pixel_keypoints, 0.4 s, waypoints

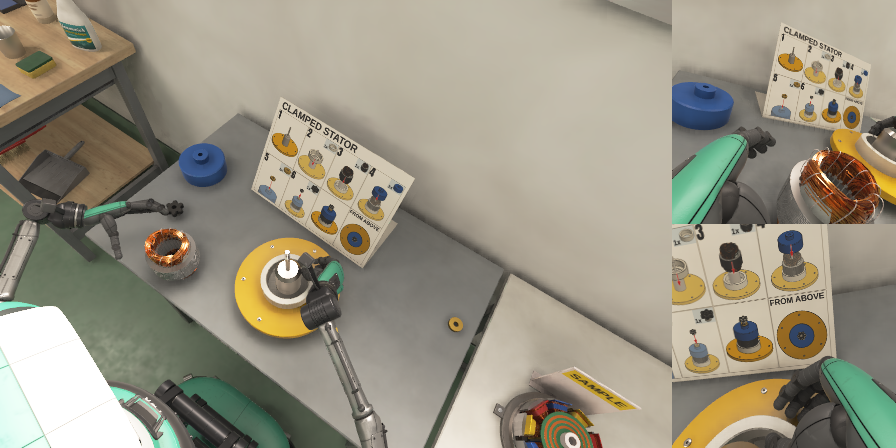R -62 110 924, -56 -5 82, 78 -37 51, 23, tips 15 28 124, 21 66 126, 4 66 125, -12 66 122, -28 67 109. L -480 27 918, 69 68 26, -54 72 -43, 96, tips 15 29 113, 21 -122 114, 4 -123 115, -13 -124 111, -29 -119 90. Base. Camera 932, 10 -52 -85

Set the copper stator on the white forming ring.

R509584439475576447486566444t500500500i499499500m500500500r500499500l500501500 L269465500t500500500i500500499m500500500r500500499l500501500 B500500500
